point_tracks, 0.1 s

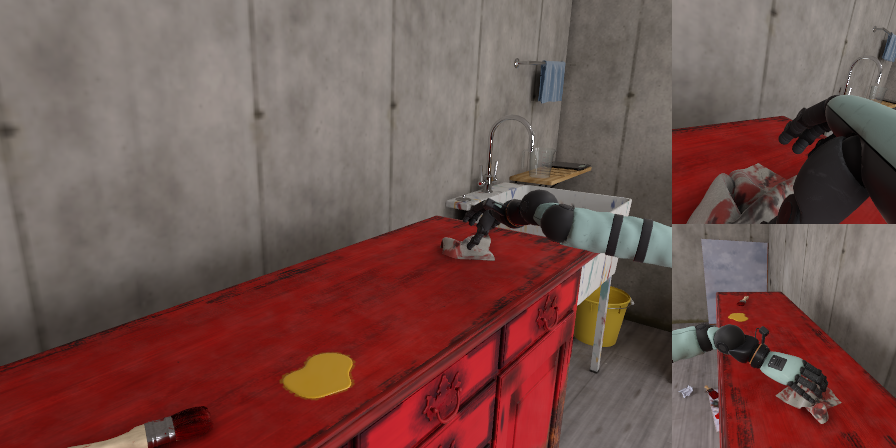R 338 20 1251, -44 64 63, 17 -63 76, 81, tips 15 -1 124, 25 95 125, 5 95 125, -15 95 121, -37 90 109. Base. Camera 1360, -1 -96 -27
0: (500.6, 199.0, 1.175)
1: (470.3, 244.3, 1.212)
2: (468.8, 218.4, 1.289)
3: (0.015, -0.001, 0.124)
4: (0.025, 0.095, 0.125)
5: (0.005, 0.095, 0.125)
6: (-0.015, 0.095, 0.121)
7: (-0.037, 0.090, 0.109)
base: (0.000, 0.000, 0.000)

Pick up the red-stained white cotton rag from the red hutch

0: (499.5, 207.0, 1.183)
1: (469.4, 251.5, 1.221)
2: (468.0, 225.5, 1.297)
3: (0.015, 0.000, 0.124)
4: (0.025, 0.094, 0.125)
6: (-0.015, 0.096, 0.121)
7: (-0.038, 0.094, 0.107)
